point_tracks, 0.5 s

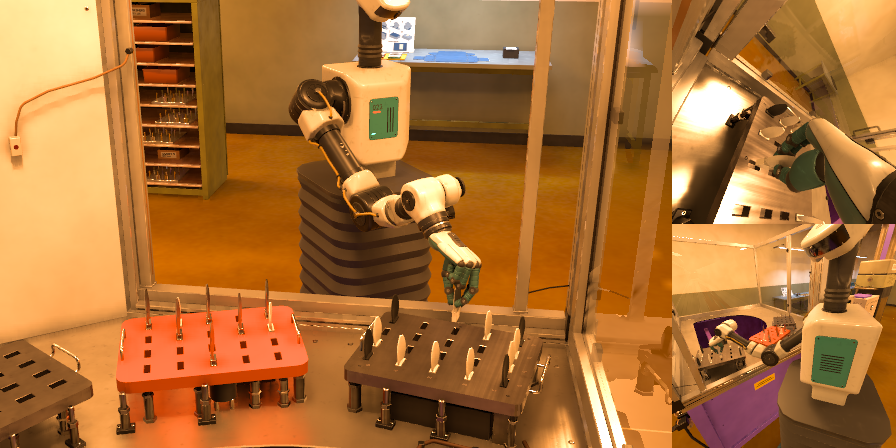R 245 154 1635, -14 99 8, 82 16 -54, 2, tips 15 37 124, 24 53 126, 7 54 125, -10 43 56, -22 42 50. Base. Camera 879, 0 -94 -35
0: (464.5, 240.4, 1.626)
1: (450.9, 297.7, 1.641)
2: (460.6, 299.9, 1.629)
3: (0.015, 0.037, 0.124)
4: (0.024, 0.053, 0.126)
5: (0.007, 0.054, 0.125)
6: (-0.010, 0.043, 0.056)
7: (-0.022, 0.042, 0.050)
base: (0.000, 0.000, 0.000)

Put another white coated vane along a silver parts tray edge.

0: (464.1, 244.5, 1.628)
1: (451.2, 301.9, 1.643)
2: (460.2, 303.9, 1.632)
3: (0.017, 0.051, 0.119)
4: (0.022, 0.045, 0.123)
5: (0.005, 0.048, 0.122)
6: (-0.010, 0.042, 0.056)
